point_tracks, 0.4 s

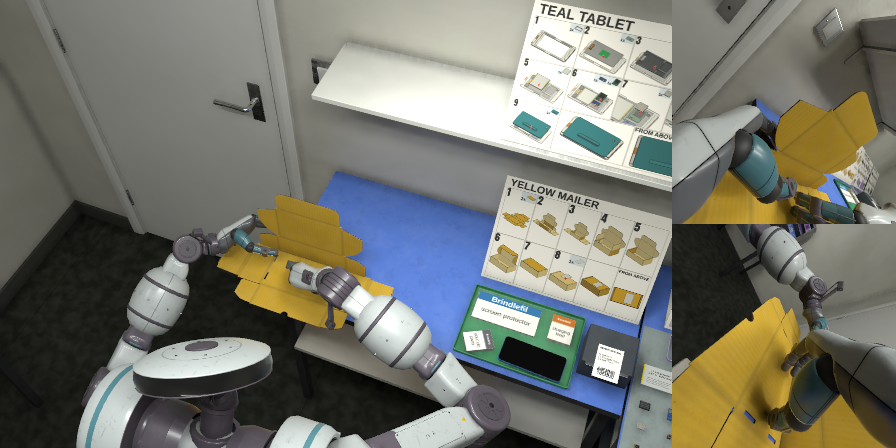R -56 149 1993, 23 3 97, -93 -29 23, 69, tips 21 13 153, 30 103 155, 6 103 154. L -165 52 2021, 92 37 -16, -39 73 -57, 45, tips 21 -25 153, 30 -91 154, 6 -89 154. Base. Camera 2487, -6 -61 -79
0: (303.0, 278.7, 1.876)
1: (329.6, 281.9, 1.983)
2: (299.9, 271.9, 2.003)
3: (0.021, 0.013, 0.153)
4: (0.030, 0.103, 0.155)
5: (0.006, 0.103, 0.154)
10: (238.1, 225.7, 2.040)
11: (271.2, 250.0, 2.003)
12: (281.2, 232.9, 2.040)
13: (0.021, -0.025, 0.153)
14: (0.030, -0.091, 0.154)
15: (0.006, -0.089, 0.154)
base: (0.000, 0.000, 0.000)

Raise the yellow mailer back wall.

0: (303.8, 279.6, 1.883)
1: (329.9, 283.0, 1.990)
2: (300.9, 273.1, 2.010)
3: (0.029, 0.014, 0.153)
4: (0.031, 0.102, 0.154)
10: (239.7, 224.2, 2.048)
11: (272.9, 248.2, 2.012)
12: (282.6, 231.6, 2.048)
15: (0.006, -0.087, 0.154)
